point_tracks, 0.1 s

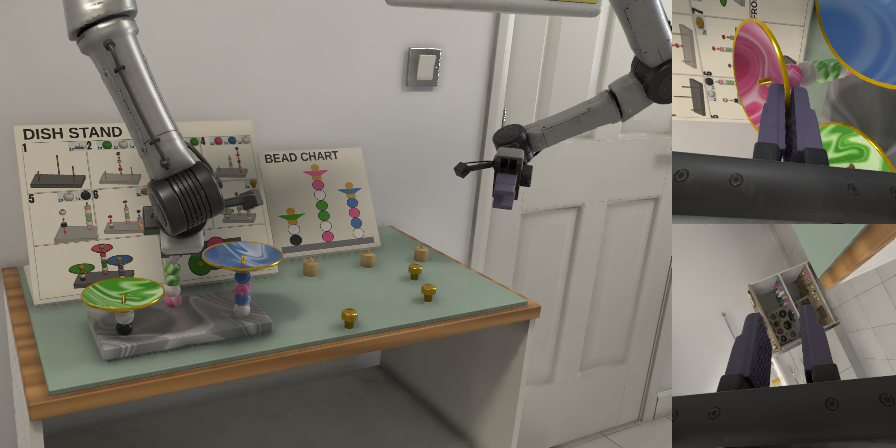R 333 -54 1386, -28 66 -70, 8 74 66, 26. L -233 13 1012, -28 26 92, 13 96 -23, 4. Base. Camera 1304, 5 -96 -29
0: (509.3, 159.8, 1.470)
1: (503.6, 186.7, 1.371)
2: (501.8, 204.3, 1.401)
10: (181.2, 209.0, 0.901)
11: (175.2, 240.0, 1.009)
12: (173.9, 223.7, 1.015)
base: (0.000, 0.000, 0.000)

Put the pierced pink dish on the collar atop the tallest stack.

10: (181.3, 208.8, 0.901)
11: (175.8, 247.3, 1.007)
12: (173.5, 216.3, 1.017)
